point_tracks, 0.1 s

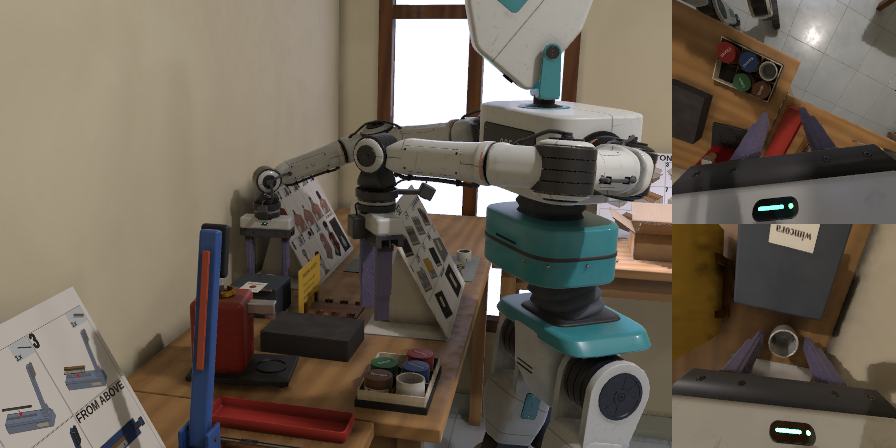R -172 142 2043, 0 97 23, -98 -5 19, 74. L 64 138 1355, -1 97 24, 30 23 -93, 58. Base. Camera 1457, 1 -97 -23
0: (266.5, 233.1, 2.015)
1: (285.1, 280.2, 2.034)
2: (249.4, 278.0, 2.052)
10: (374.8, 235.8, 1.327)
11: (381.5, 312.6, 1.319)
12: (365.7, 297.7, 1.391)
base: (0.000, 0.000, 0.000)

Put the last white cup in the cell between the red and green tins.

0: (266.4, 233.2, 2.014)
1: (279.3, 279.9, 2.037)
2: (255.0, 278.3, 2.049)
10: (374.9, 235.9, 1.327)
11: (381.6, 312.6, 1.319)
12: (365.8, 297.7, 1.391)
